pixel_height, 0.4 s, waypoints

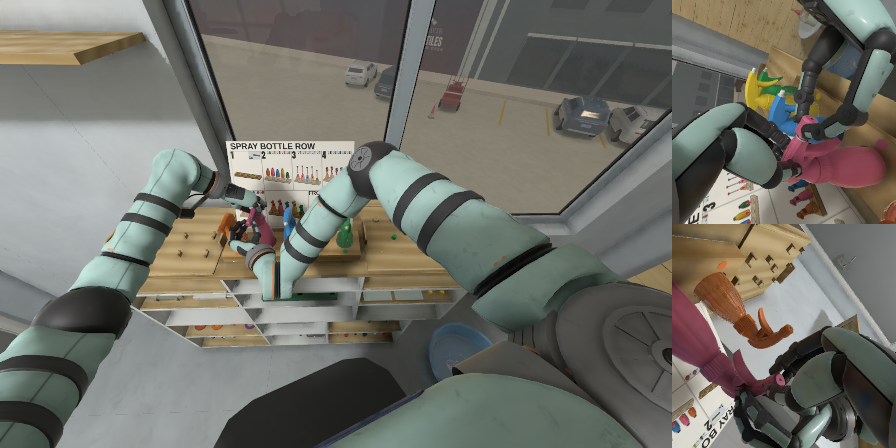R -221 439 390, -7 0 100, -99 9 -7, 8, tips 12 29 104, 20 49 105, 5 49 105. L -218 442 438, 0 94 35, -100 0 1, 7, tips 10 -27 104, 17 -46 105, 1 -47 105. Base. Head -21 46. Camera 632, 1 74 67, 100 -2 0

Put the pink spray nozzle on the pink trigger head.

R249222193500500500492t501513496i499493498m500493497 L253212191500500500493t505464479i499524486m504513493 B500500500
